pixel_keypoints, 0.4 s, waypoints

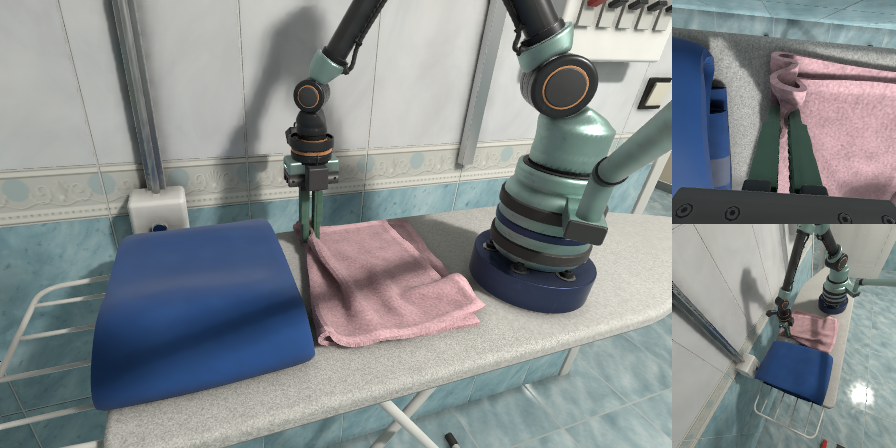R -45 17 680, -4 88 47, 94 -12 31, 7. Camera 1244, 5 -88 -47

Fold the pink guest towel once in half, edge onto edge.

R473402486466503489477501487
